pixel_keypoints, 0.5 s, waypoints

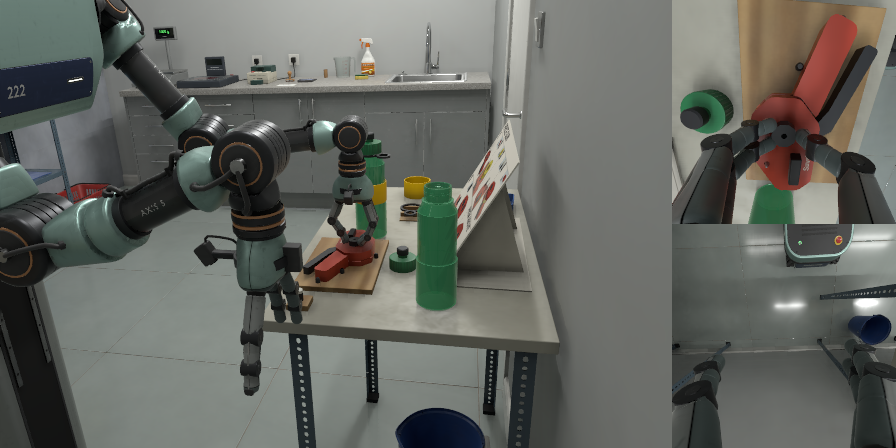R -79 146 676, 5 93 35, 20 -36 91, 126, tips 0 -75 146, 12 74 147, -12 74 147. L 42 30 1239, 4 93 36, -98 -3 21, 20, tips 0 21 145, 12 -16 146, -12 -16 147. Base. Camera 536, -5 -93 -36

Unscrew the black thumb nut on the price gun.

R426542500 L516439499512516497523516500t500491497i500506498m500506498
